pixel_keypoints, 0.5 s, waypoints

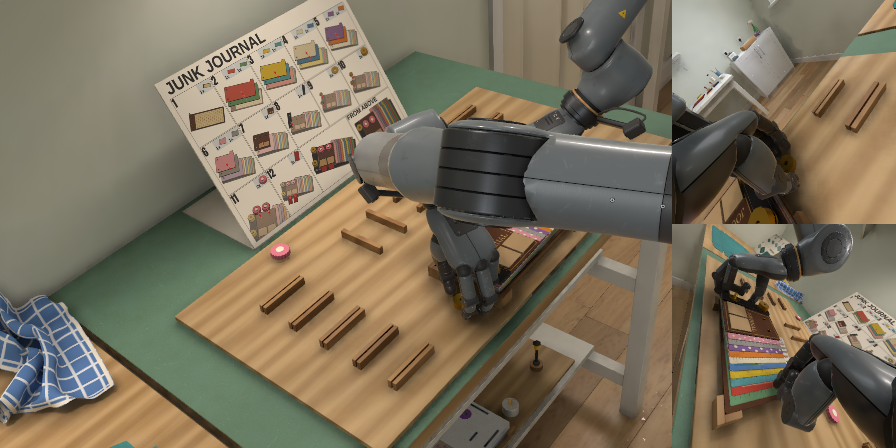R 298 -46 1199, -2 80 60, -99 5 -10, 0, tips 23 41 81, 24 48 124, 6 43 75, -13 40 67. L 172 100 1068, 14 78 61, -45 -50 74, 35, tips 17 -21 124, 26 -72 124, 6 -72 125, -13 -40 66. Base. Camera 1581, -14 -78 -61

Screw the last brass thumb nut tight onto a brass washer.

R704354501697454501684455501t501503499i500496498m500500500r500500501 L619506501615594496632619505t500494500i499507500m500506500r500500500 B500500500
